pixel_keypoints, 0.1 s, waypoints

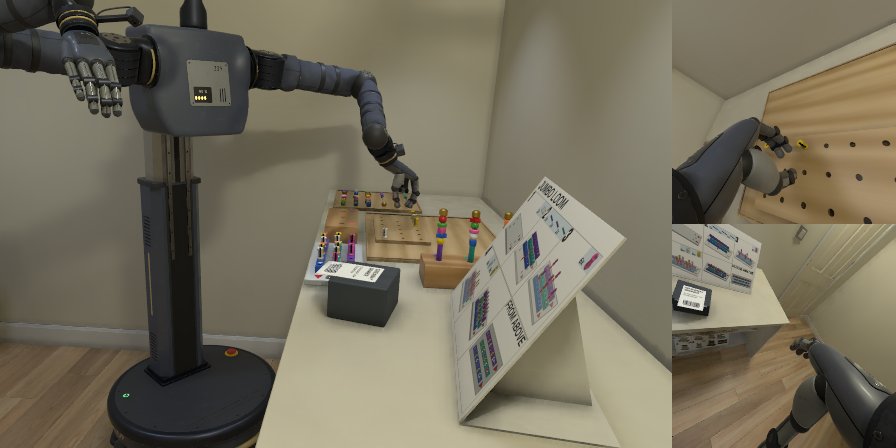R -398 -189 861, -4 96 26, 59 24 -78, 96, tips 15 -30 113, 21 123 113, 4 124 114, -13 124 110, -29 118 91. L 200 -61 1502, -5 97 25, -89 7 -45, 23, tips 15 -28 125, 24 -66 125, 6 -65 125, -10 -40 66, -22 -39 59. Base. Camera 410, 4 -96 -26

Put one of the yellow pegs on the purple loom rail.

R261221498260329499276337499t499499499i500500500m500499500r500500500l500501499 L577405541568463540579461541t500499500i500500500m500500500r500500500l500501499 B500500500
